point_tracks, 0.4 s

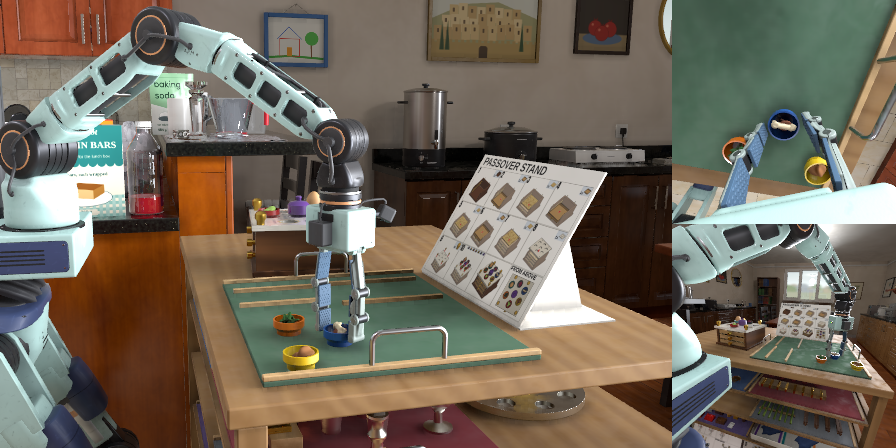R 5 153 1061, -1 98 17, 68 13 -72, 62. Base. Camera 376, 1 -98 -17
0: (338.9, 245.7, 1.040)
1: (320.7, 315.3, 1.091)
2: (356.7, 327.8, 1.032)
base: (0.000, 0.000, 0.000)

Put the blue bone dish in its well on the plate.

0: (338.7, 245.9, 1.041)
1: (325.1, 317.2, 1.083)
2: (351.7, 326.2, 1.040)
